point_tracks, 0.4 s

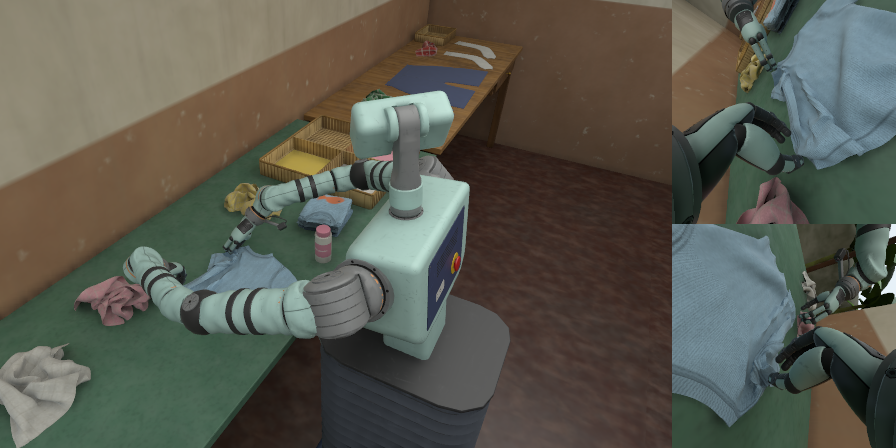R -314 75 1499, -41 58 70, -59 42 -69, 15, tips 13 27 104, 17 56 105, 4 54 105. L -452 179 1361, -18 74 65, -36 57 -74, 30, tips 13 -18 104, 18 -61 105, 3 -60 105. Base. Camera 1016, 2 -80 -60
0: (244.3, 224.9, 1.415)
1: (237.6, 244.7, 1.511)
2: (229.3, 249.9, 1.487)
3: (0.013, 0.027, 0.104)
4: (0.017, 0.056, 0.105)
5: (0.004, 0.054, 0.105)
10: (172.1, 257.4, 1.282)
11: (168.5, 292.9, 1.342)
12: (179.3, 281.0, 1.379)
13: (0.013, -0.018, 0.104)
14: (0.018, -0.061, 0.105)
15: (0.003, -0.060, 0.105)
base: (0.000, 0.000, 0.000)

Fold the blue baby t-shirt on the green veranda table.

0: (241.7, 213.9, 1.389)
1: (243.0, 238.0, 1.487)
2: (230.9, 245.6, 1.453)
3: (0.013, 0.019, 0.104)
4: (0.017, 0.061, 0.105)
5: (0.004, 0.061, 0.105)
10: (175.5, 251.5, 1.251)
11: (173.5, 288.9, 1.310)
12: (184.5, 276.9, 1.347)
